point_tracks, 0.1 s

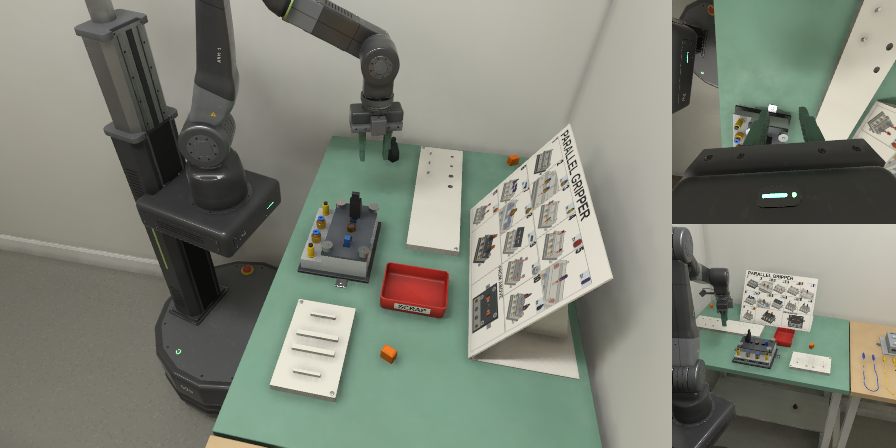R 87 -161 1092, 0 74 67, 100 -6 6, 42. Base. Camera 774, -1 -73 -68
0: (375.5, 106.2, 1.012)
1: (359.4, 154.0, 1.091)
2: (386.1, 152.6, 1.094)
base: (0.000, 0.000, 0.000)

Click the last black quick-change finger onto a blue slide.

0: (383.8, 98.1, 1.061)
1: (368.4, 145.5, 1.137)
2: (392.7, 141.5, 1.149)
